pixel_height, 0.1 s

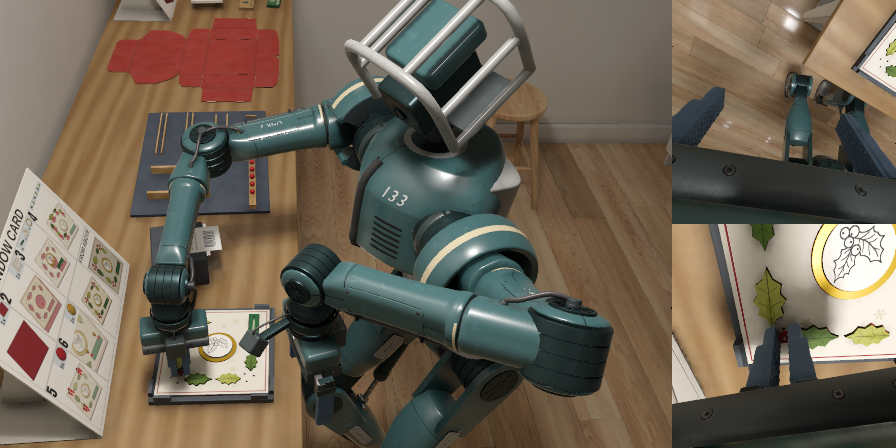R -237 1043 813, 0 100 -1, 97 0 23, 10. L -4 824 624, 0 100 0, -33 0 94, 110. Base. Camera 1084, 3 65 76, 100 -4 0

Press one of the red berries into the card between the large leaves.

R179368037500500500490 L309380259 B500500500
